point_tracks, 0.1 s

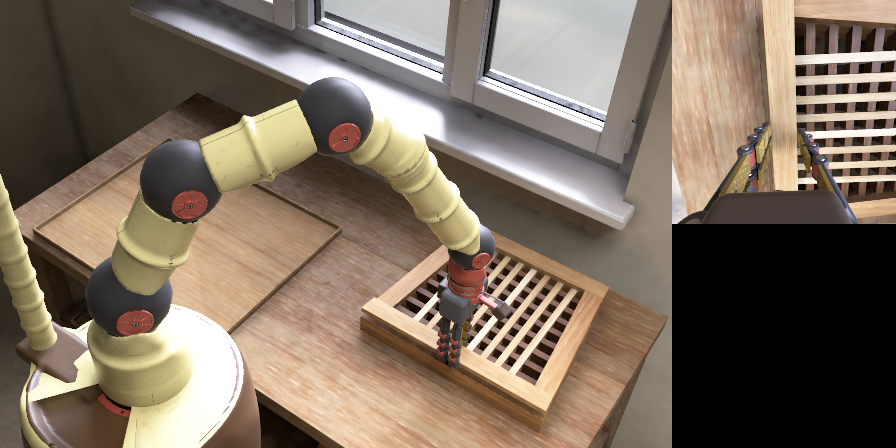R 234 242 1655, 0 73 68, 61 -54 58, 39. Base. Camera 1388, 0 -73 -68
0: (460.8, 305.7, 1.574)
1: (446.7, 356.3, 1.638)
2: (462.4, 337.5, 1.672)
base: (0.000, 0.000, 0.000)

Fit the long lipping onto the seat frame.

0: (459.7, 306.5, 1.575)
1: (446.7, 355.8, 1.641)
2: (460.5, 339.4, 1.671)
